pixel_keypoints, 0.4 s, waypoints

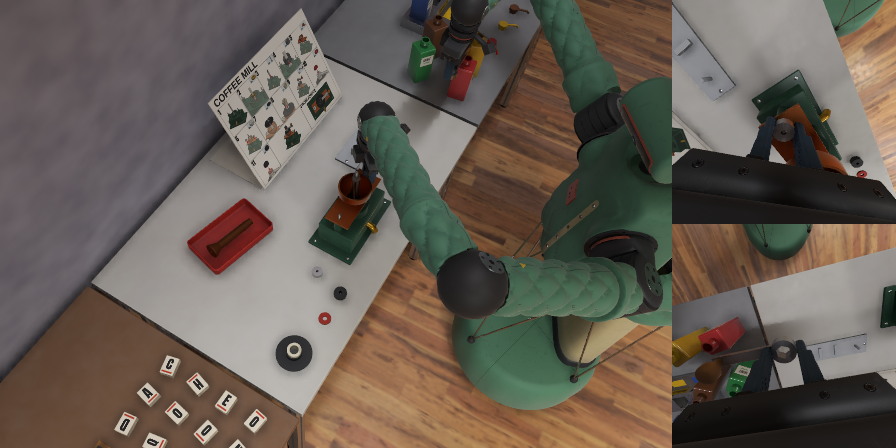R 308 -411 1586, -4 51 86, -51 73 -46, 34. L 84 -129 1523, -4 51 86, 25 84 -48, 26. Camera 1384, 4 -51 -86

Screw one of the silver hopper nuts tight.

R623218500614266495611273505 L535382502533438500527412503
